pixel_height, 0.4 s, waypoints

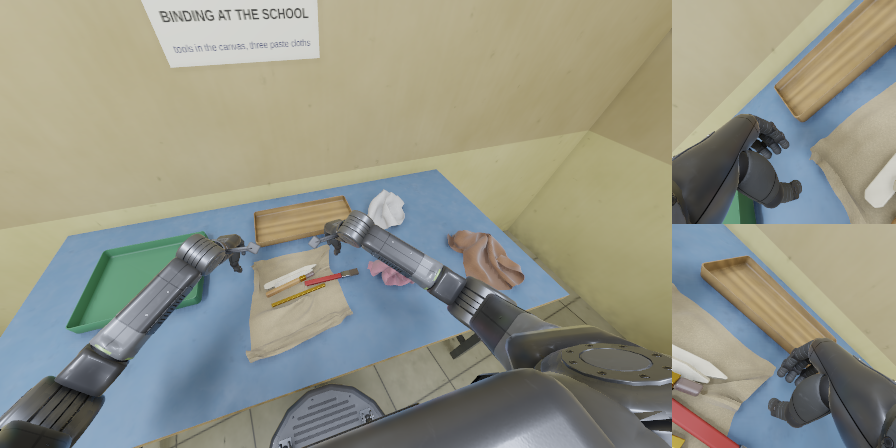R -8 602 467, -1 100 2, -39 -3 92, 30, tips 15 24 125, 21 69 125, 4 69 125, -12 69 122, -28 71 109. L -295 592 405, -2 100 5, 18 5 -98, 46, tips 15 -16 125, 21 -77 125, 4 -77 126, -13 -77 122, -27 -79 109. Base. Camera 663, 0 73 69, 100 0 0

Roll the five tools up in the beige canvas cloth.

R337267045496515501499t500500500m500500500l499499500 L239259071500500500499t500500500i500500500l500499500
